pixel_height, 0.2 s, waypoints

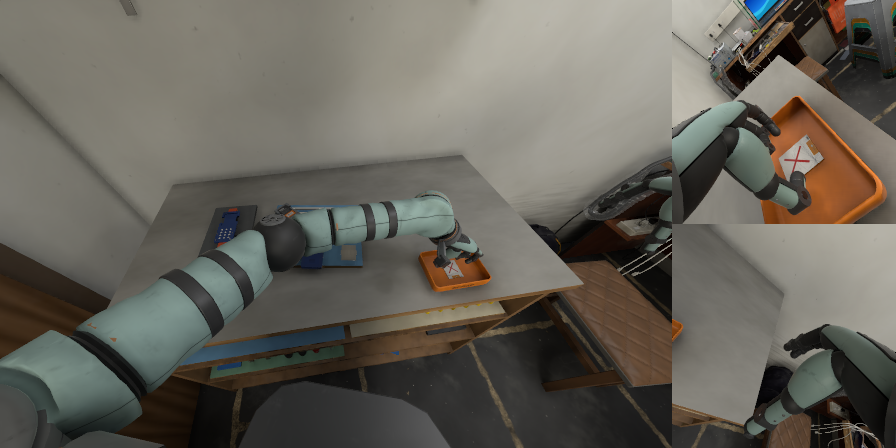R 480 292 247, 0 100 0, 15 0 99, 81, tips 13 -10 103, 18 89 104, 3 90 105. L 279 485 284, 4 100 -9, -99 3 -15, 32, tips 13 -8 92, 13 -70 92, 5 -37 62. Base. Head 8 41. Camera 509, -2 75 66, 100 2 0

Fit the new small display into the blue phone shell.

R626223217500500500500 L456258051500500500500t500500500i500500500m500500500 B500500500
